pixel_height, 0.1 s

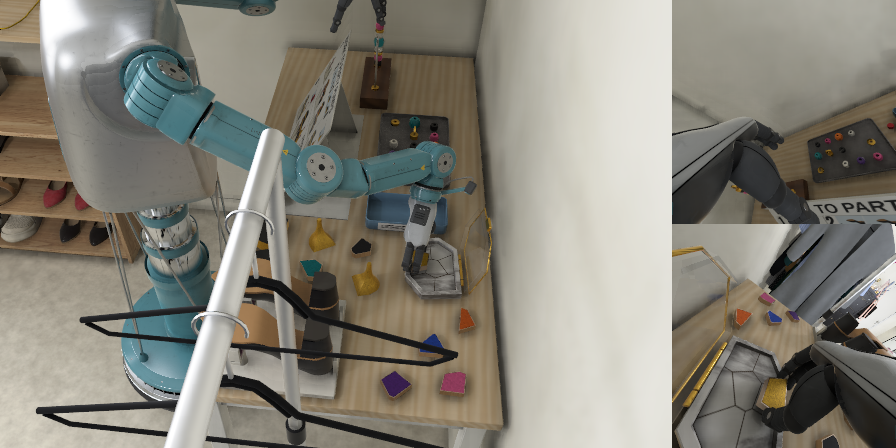R 179 1025 889, 2 100 1, -40 2 -91, 41, tips 16 17 124, 22 75 125, 4 71 125. L 52 719 1347, 0 100 0, -95 0 -33, 96, tips 15 12 123, 21 -106 124, 4 -106 125. Base. Camera 1064, 0 72 70, 100 0 0

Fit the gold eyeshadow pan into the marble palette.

R416259036500500499485t501512498i499491498m501498499 L357023344 B500500500
